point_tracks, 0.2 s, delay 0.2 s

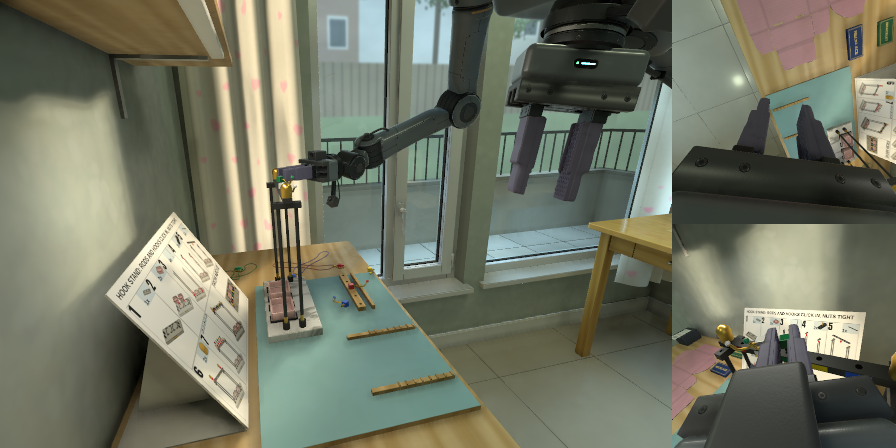R -116 -114 780, -74 22 -64, -68 -21 70, 13. L 208 -40 343, -13 96 24, -96 -18 21, 34. Base. Camera 472, -2 -95 -30
0: (324.0, 167.6, 0.857)
1: (288.6, 174.2, 0.769)
2: (280.4, 172.7, 0.792)
10: (576.5, 54.8, 0.314)
11: (512.5, 179.4, 0.348)
12: (570.5, 187.7, 0.337)
base: (0.000, 0.000, 0.000)

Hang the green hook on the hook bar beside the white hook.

0: (323.9, 171.0, 0.859)
1: (287.8, 177.8, 0.773)
2: (281.1, 176.4, 0.792)
